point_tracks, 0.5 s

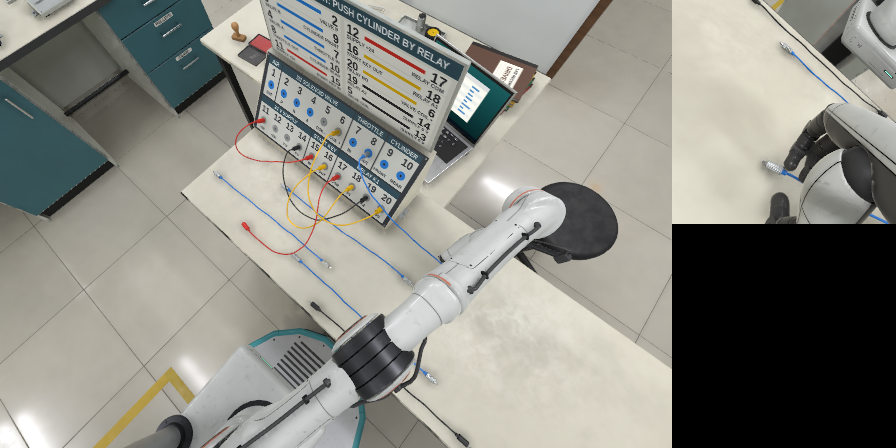R 352 122 838, 17 12 98, -66 75 3, 18, tips 24 39 154, 24 94 157, 9 62 105, -14 57 94, -30 55 84. Base. Camera 892, -5 -35 -93
0: (474.6, 268.3, 0.721)
1: (467.2, 262.1, 0.838)
2: (458.0, 272.3, 0.839)
3: (0.024, 0.039, 0.154)
4: (0.024, 0.094, 0.157)
5: (0.009, 0.062, 0.105)
6: (-0.014, 0.057, 0.094)
7: (-0.030, 0.055, 0.084)
base: (0.000, 0.000, 0.000)

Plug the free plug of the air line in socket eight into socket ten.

0: (473.7, 268.8, 0.729)
1: (467.4, 262.3, 0.845)
2: (458.0, 272.1, 0.847)
6: (-0.014, 0.058, 0.094)
